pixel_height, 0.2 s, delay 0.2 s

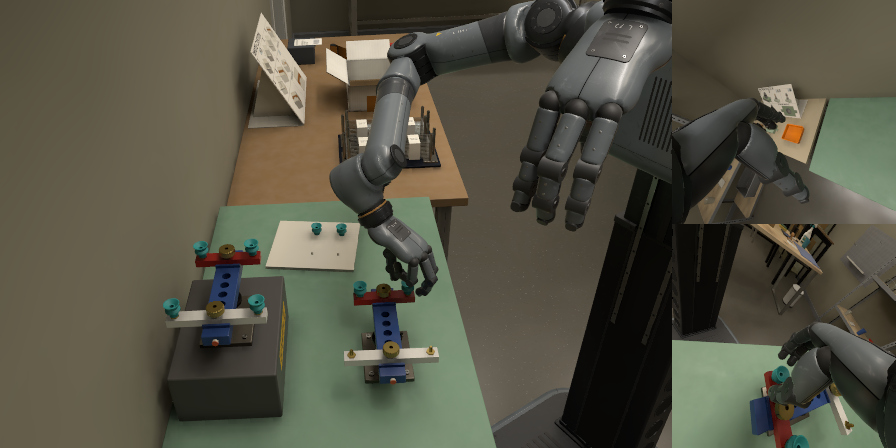R 104 751 872, 1 100 0, 81 -1 -59, 43, tips 17 17 123, 26 77 124, 6 76 125, -13 41 66. L 192 286 471, 0 100 0, 65 0 76, 96, tips 17 13 122, 29 -106 123, 6 -107 125, -18 -107 121. Base. Camera 875, -2 58 82, 100 4 0

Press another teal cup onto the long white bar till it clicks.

R407271140500504500501t500499500i500500500m500501500r500500500 L564172589
